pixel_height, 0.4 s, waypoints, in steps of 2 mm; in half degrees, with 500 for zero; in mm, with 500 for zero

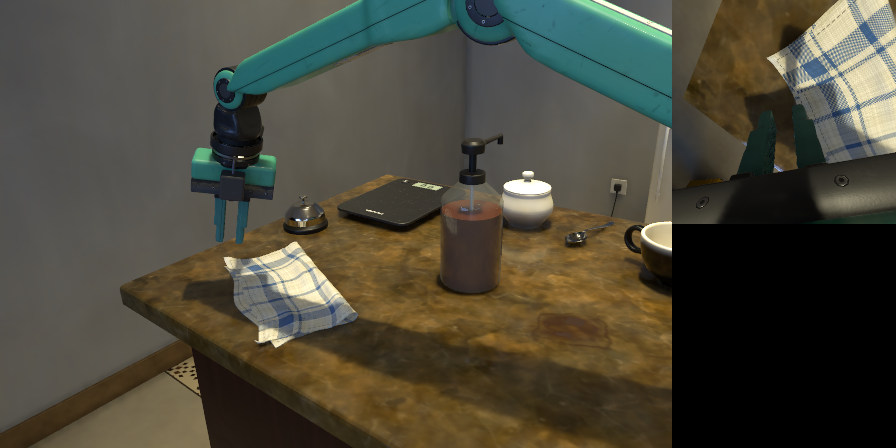R -176 305 752, -22 97 14, 97 21 10, 17. Camera 1386, -2 37 93, 100 7 0

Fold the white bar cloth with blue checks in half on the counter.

R253245541502447484492
